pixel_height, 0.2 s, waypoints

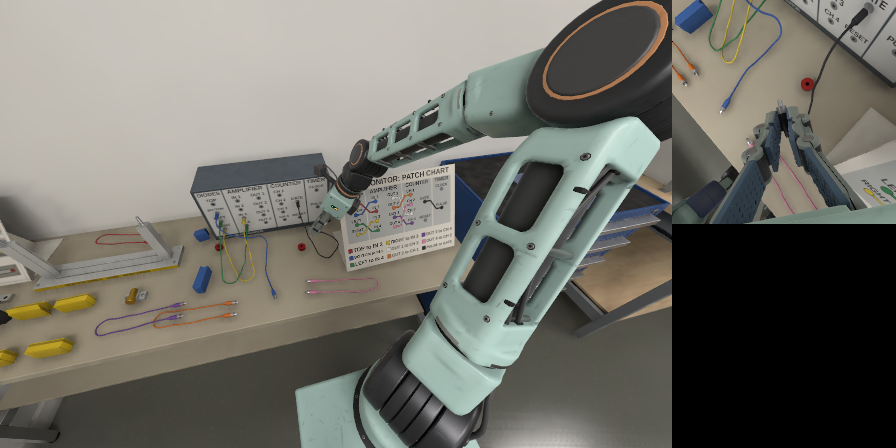R -58 514 485, -46 88 13, 32 3 95, 10. Base. Head -14 46. Camera 707, 0 72 70, 100 0 0

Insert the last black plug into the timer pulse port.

R319219191499531493490 B500500500 E500500
